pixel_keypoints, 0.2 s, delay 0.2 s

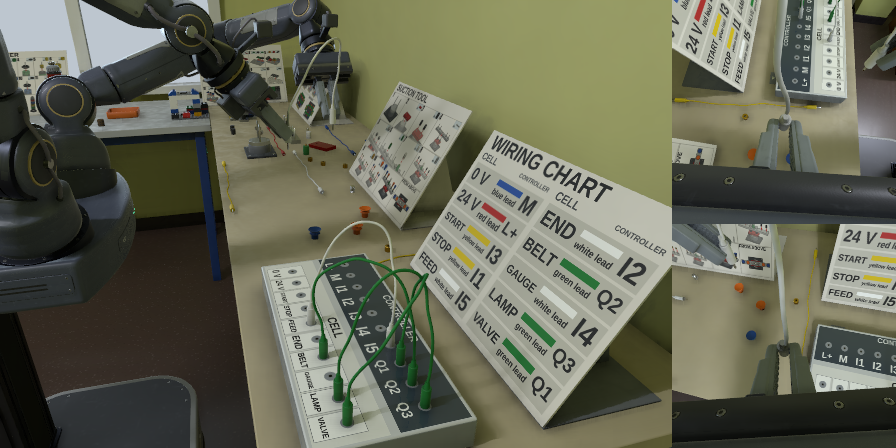R -93 -160 840, 55 55 63, 52 36 -77, 11. L -10 -222 963, 19 95 -24, -96 12 -26, 11. Base. Camera 1267, 0 -91 -42

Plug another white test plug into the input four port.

R398283498443358494448362503 L483252498490332500499331497 B490375500
